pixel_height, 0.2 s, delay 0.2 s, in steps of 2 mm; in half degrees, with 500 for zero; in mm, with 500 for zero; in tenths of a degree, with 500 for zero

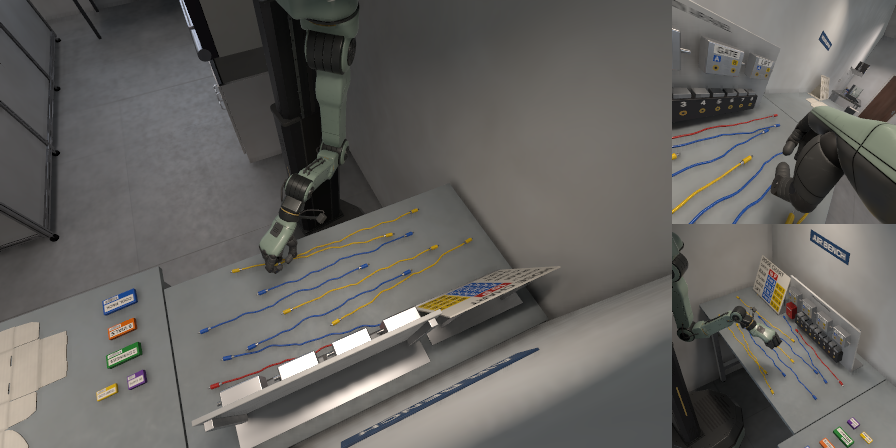R -180 952 376, 2 95 -30, -66 -21 -72, 5, tips 22 39 129, 24 73 131, 8 52 90, -13 49 80. Base. Camera 1968, -1 87 48, 100 1 0

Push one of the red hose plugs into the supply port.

R289263492497517497499t500500500i500500500m500500500r499500500 B500500500
